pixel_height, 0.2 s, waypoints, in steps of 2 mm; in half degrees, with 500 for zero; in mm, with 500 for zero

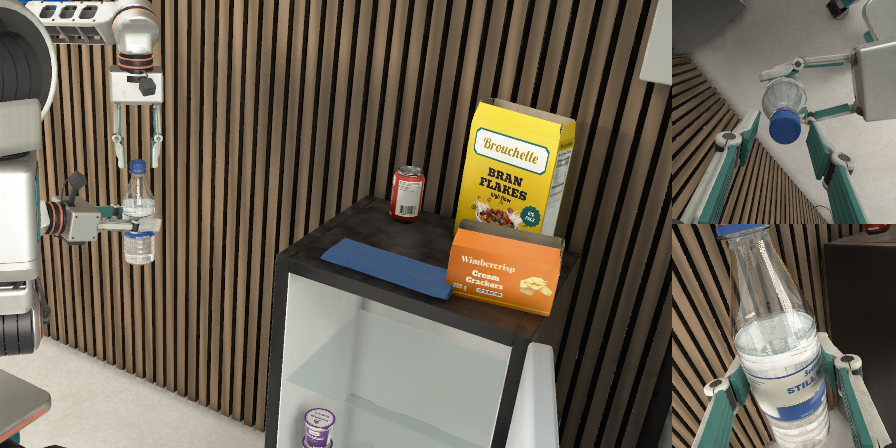R -344 653 1432, 74 21 63, 65 0 -76, 61. L -352 517 1426, 0 100 1, -97 0 -26, 50. Camera 1482, 4 40 91, 100 -9 0

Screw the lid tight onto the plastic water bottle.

R142217415500501500491 L137157482499500500460
